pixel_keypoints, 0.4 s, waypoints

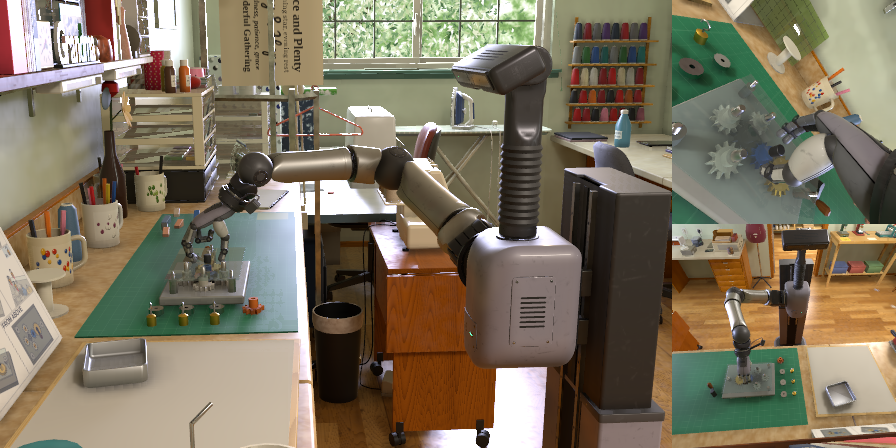R -258 65 1557, -2 96 27, -100 0 -6, 41, tips 12 12 104, 20 66 105, 5 66 105, -8 34 54. Base. Camera 496, 0 -97 -23

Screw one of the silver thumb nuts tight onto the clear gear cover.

R369448496388535495354535496t500500500i500500500m500501500r500500501 B500500500
